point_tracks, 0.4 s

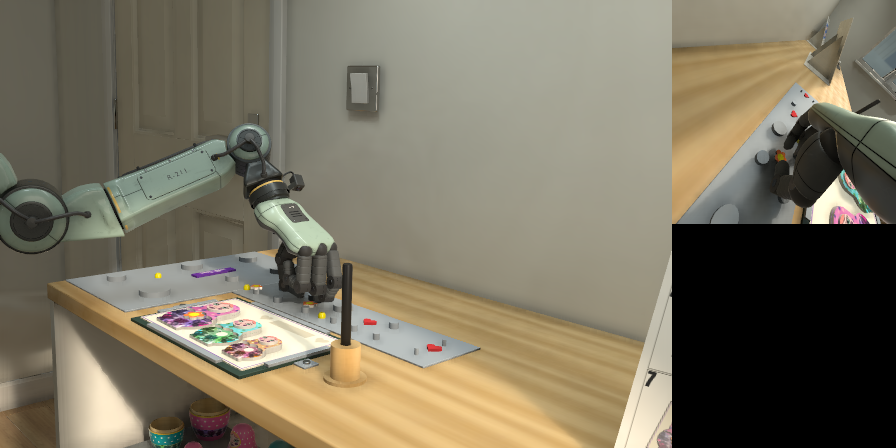R -45 123 1167, -2 98 17, 71 14 -69, 11, tips 22 35 128, 24 78 130, 8 53 90, -13 49 80. Camera 1140, 3 -98 -18
0: (307.7, 225.8, 1.146)
1: (299.6, 298.8, 1.177)
2: (313.1, 302.9, 1.156)
3: (0.022, 0.035, 0.128)
4: (0.024, 0.078, 0.130)
5: (0.008, 0.053, 0.090)
6: (-0.013, 0.049, 0.080)

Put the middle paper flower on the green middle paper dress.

0: (307.8, 227.3, 1.146)
1: (299.8, 300.2, 1.177)
2: (313.1, 304.4, 1.156)
3: (0.022, 0.036, 0.128)
4: (0.023, 0.078, 0.130)
5: (0.008, 0.053, 0.089)
